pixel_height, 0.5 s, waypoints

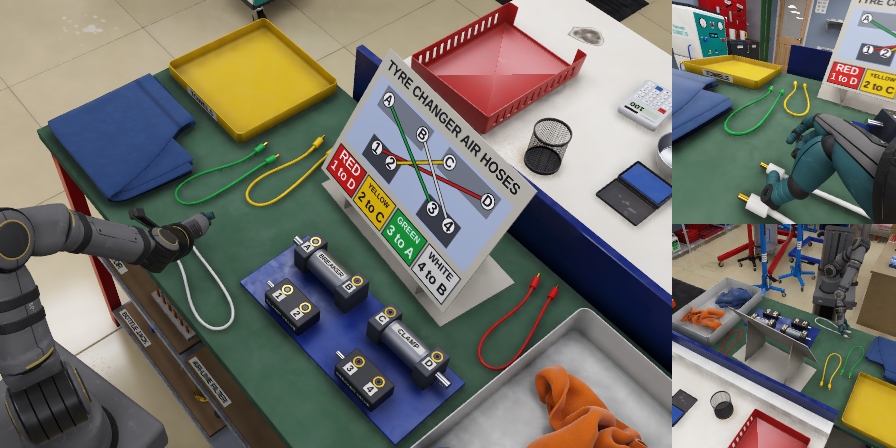R -249 1278 951, -33 82 47, 82 0 57, 28, tips 13 11 91, 13 68 92, 5 36 62. Base. Camera 1315, 3 80 61, 100 -4 0

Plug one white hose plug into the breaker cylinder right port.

R187231028500487500488t501507499i501489499m500500500
